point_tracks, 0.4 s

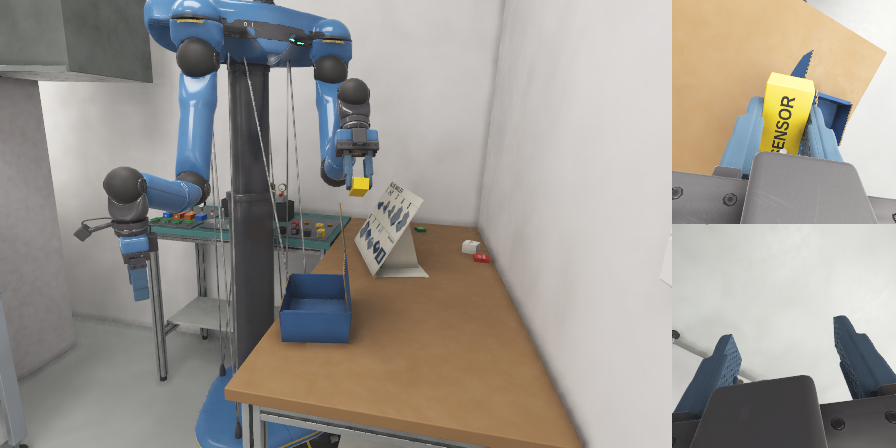R -429 135 881, -3 95 30, 52 27 -81, 80. L 52 -91 912, 5 97 -23, -99 2 -13, 34. Base. Camera 507, 3 -97 -25
0: (131.0, 232.7, 0.845)
1: (135.1, 276.2, 0.921)
2: (141.0, 294.5, 0.840)
10: (354.9, 133.4, 0.940)
11: (346.0, 182.5, 0.909)
12: (369.7, 182.4, 0.915)
base: (0.000, 0.000, 0.000)

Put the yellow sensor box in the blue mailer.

0: (131.1, 232.6, 0.845)
1: (135.3, 276.2, 0.921)
2: (141.1, 294.4, 0.840)
10: (320.9, 141.4, 0.944)
11: (307.9, 190.9, 0.922)
12: (329.7, 191.2, 0.918)
